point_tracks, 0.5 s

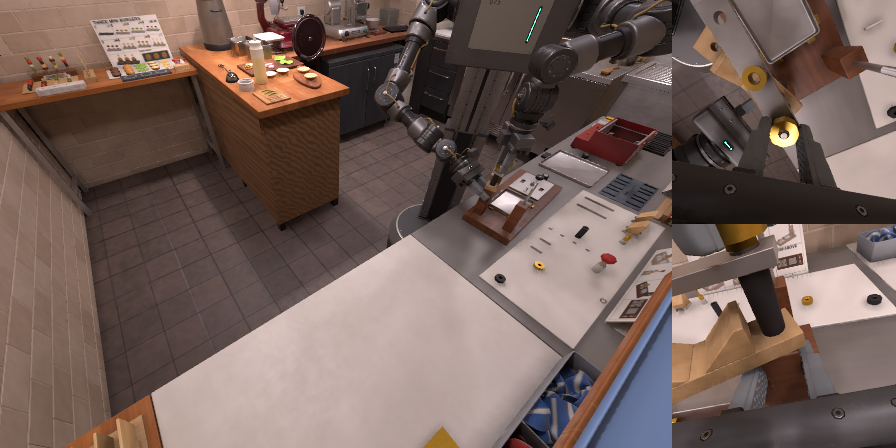R 517 -101 953, 60 77 -24, -76 45 -46, 32. L 518 -181 875, -1 71 71, -8 70 -71, 27. Base. Camera 1580, 0 -70 -71
0: (462.1, 167.9, 0.982)
1: (490.8, 190.2, 0.965)
2: (483.0, 196.4, 0.941)
10: (519.0, 128.9, 0.790)
11: (503.3, 169.4, 0.859)
12: (498.2, 161.1, 0.892)
base: (0.000, 0.000, 0.000)

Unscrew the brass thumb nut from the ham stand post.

0: (462.0, 167.8, 0.982)
1: (490.0, 190.6, 0.963)
2: (483.6, 195.6, 0.944)
10: (518.4, 128.9, 0.791)
11: (503.8, 166.2, 0.872)
12: (497.2, 164.0, 0.880)
